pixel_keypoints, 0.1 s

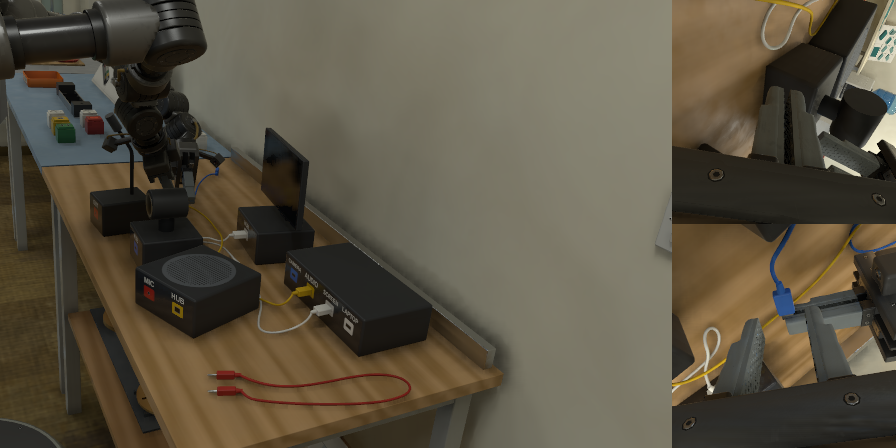R -359 -88 1452, 8 58 81, -23 -78 58, 33. L -329 -61 1514, 22 78 -58, 26 -62 -74, 3. Base. Camera 635, 12 -92 -38

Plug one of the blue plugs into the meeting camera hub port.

R317383501 L349400500355455502354462498
